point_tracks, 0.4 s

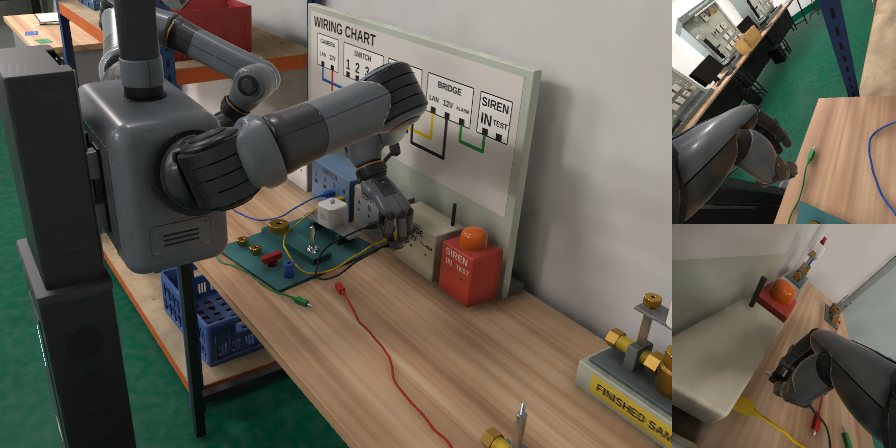R 121 33 1425, 2 88 47, 53 39 -75, 7, tips 16 34 123, 25 58 124, 6 58 124, -14 43 56. L -271 -133 1530, -1 89 45, 99 8 -13, 23, tips 17 -27 124, 25 -67 125, 6 -66 124, -13 -41 67. Base. Camera 747, 2 -89 -45
0: (395.2, 186.2, 1.369)
1: (389.8, 236.3, 1.435)
2: (397.7, 241.6, 1.415)
3: (0.016, 0.034, 0.123)
4: (0.025, 0.058, 0.124)
5: (0.006, 0.058, 0.124)
6: (-0.014, 0.043, 0.056)
10: (209.2, 111.0, 1.476)
11: (222.2, 163.9, 1.528)
12: (203.6, 162.6, 1.533)
13: (0.017, -0.027, 0.124)
14: (0.025, -0.067, 0.125)
15: (0.006, -0.066, 0.124)
16: (-0.013, -0.041, 0.067)
base: (0.000, 0.000, 0.000)

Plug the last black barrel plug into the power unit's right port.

0: (396.6, 189.3, 1.374)
1: (392.2, 239.8, 1.438)
2: (398.0, 243.7, 1.423)
3: (0.020, 0.057, 0.114)
4: (0.024, 0.046, 0.119)
5: (0.006, 0.047, 0.119)
6: (-0.013, 0.043, 0.056)
10: (209.1, 111.0, 1.477)
11: (222.0, 163.9, 1.528)
12: (203.4, 162.6, 1.533)
13: (0.016, -0.027, 0.124)
14: (0.026, -0.066, 0.125)
